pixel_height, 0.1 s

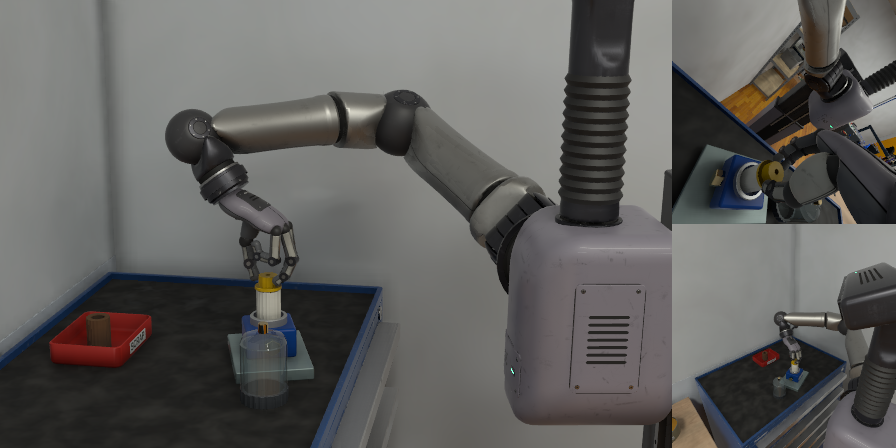R -87 409 1301, 0 100 0, 94 0 -35, 21, tips 13 22 105, 20 56 106, 5 55 106, -9 34 56. Base. Camera 532, 0 25 97, 100 0 0

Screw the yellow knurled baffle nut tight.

R267273122500528500482t503524491i499486495m499490495r500500498
